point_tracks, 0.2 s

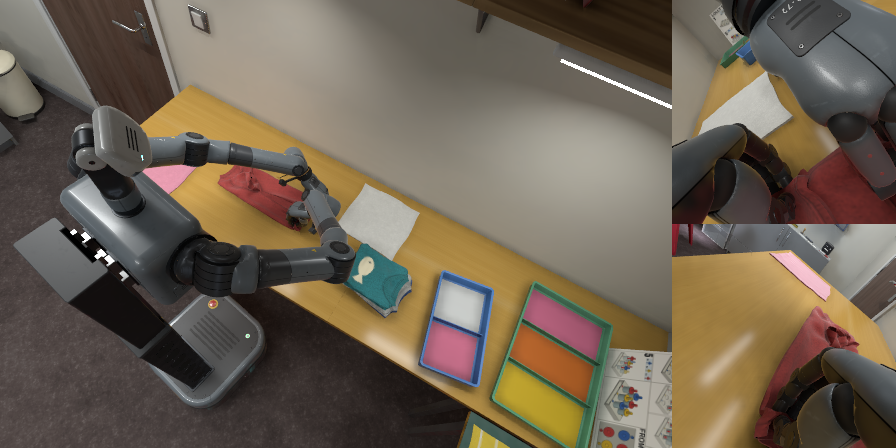R -149 0 1465, -12 49 86, -87 -47 16, 0, tips 18 45 118, 25 60 122, 6 62 122, -14 64 121. L -88 -81 1520, -11 50 86, -89 -44 14, 0, tips 18 -44 118, 25 -60 122, 6 -62 122, -14 -64 121. Base. Camera 2115, 11 -50 -86
0: (297.3, 206.5, 1.362)
1: (298.6, 224.3, 1.464)
2: (294.1, 221.8, 1.467)
3: (0.018, 0.045, 0.118)
4: (0.025, 0.060, 0.122)
5: (0.006, 0.062, 0.122)
6: (-0.014, 0.064, 0.121)
10: (314.9, 185.2, 1.416)
11: (310.8, 201.6, 1.521)
12: (315.3, 203.8, 1.518)
13: (0.018, -0.044, 0.118)
14: (0.025, -0.060, 0.122)
15: (0.006, -0.062, 0.122)
16: (-0.014, -0.064, 0.121)
base: (0.000, 0.000, 0.000)

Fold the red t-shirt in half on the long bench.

0: (296.5, 206.5, 1.363)
1: (297.8, 224.4, 1.464)
2: (293.4, 221.9, 1.468)
3: (0.021, 0.063, 0.109)
4: (0.024, 0.046, 0.117)
5: (0.006, 0.056, 0.120)
6: (-0.014, 0.061, 0.121)
10: (313.9, 184.9, 1.419)
11: (309.8, 201.2, 1.524)
12: (314.1, 203.4, 1.521)
13: (0.021, -0.063, 0.109)
14: (0.024, -0.044, 0.117)
15: (0.006, -0.055, 0.120)
16: (-0.014, -0.060, 0.121)
base: (0.000, 0.000, 0.001)
